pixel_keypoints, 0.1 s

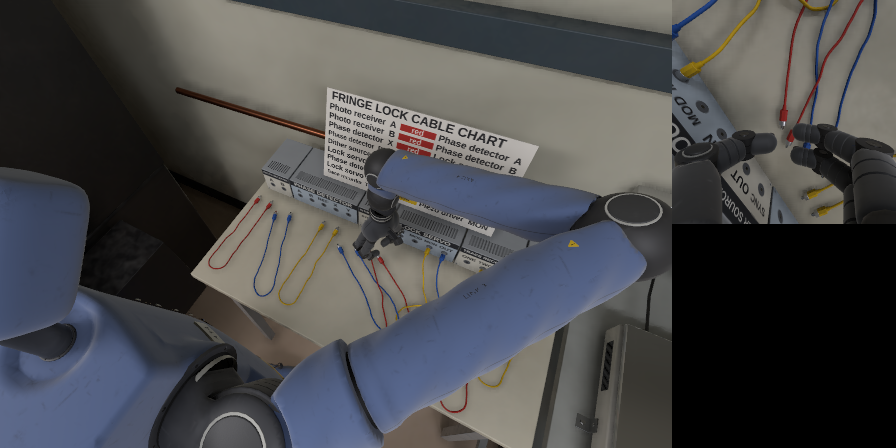R 131 72 1052, 7 54 84, -86 46 -22, 16, tips 0 -20 159, 15 19 160, -15 19 160. Base. Camera 1001, -7 -54 -84

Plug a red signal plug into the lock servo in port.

R545515514547542511540549513t500499500i500500499m500500500 B500500500
